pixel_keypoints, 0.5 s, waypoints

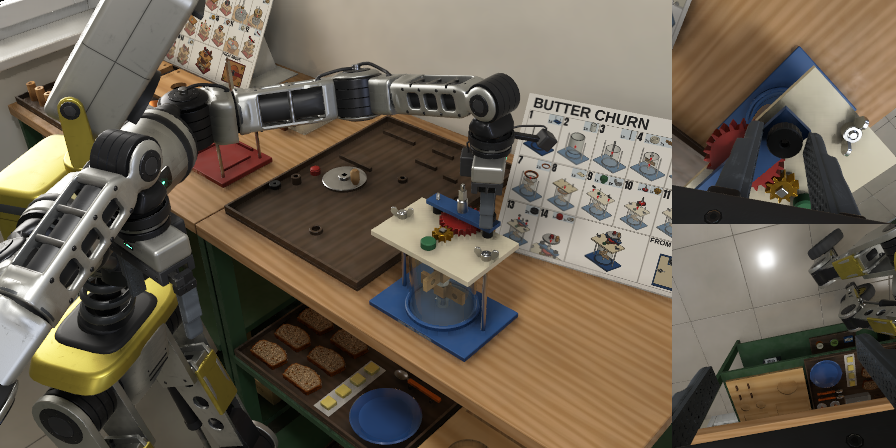R -212 100 989, 7 81 58, -71 -37 60, 110. L 247 -17 1305, 7 81 58, -23 58 -78, 33. Base. Camera 970, -7 -81 -58

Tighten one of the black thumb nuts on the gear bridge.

R308502500 L652388500658494502642472498 B500500500
